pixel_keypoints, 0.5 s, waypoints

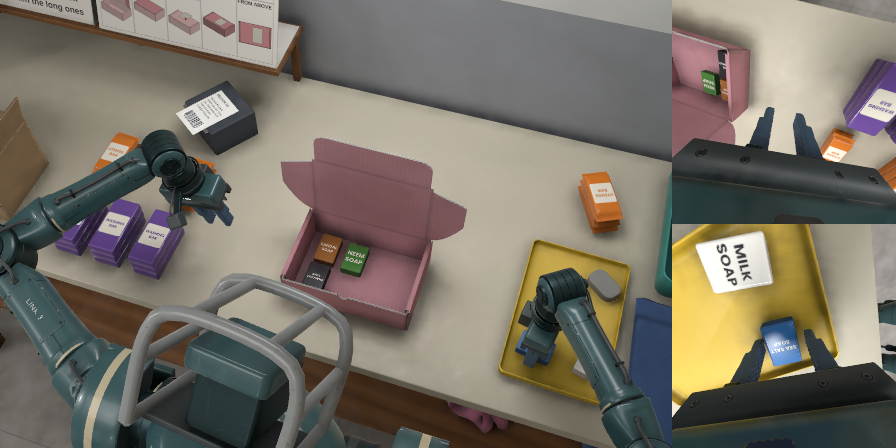R 363 222 1382, 3 56 83, -51 72 -47, 55. L -217 -12 1410, 30 49 82, -91 -12 40, 28. Base. Camera 1305, -3 -56 -83

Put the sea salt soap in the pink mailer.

R710637504704660503690706505 L353437500
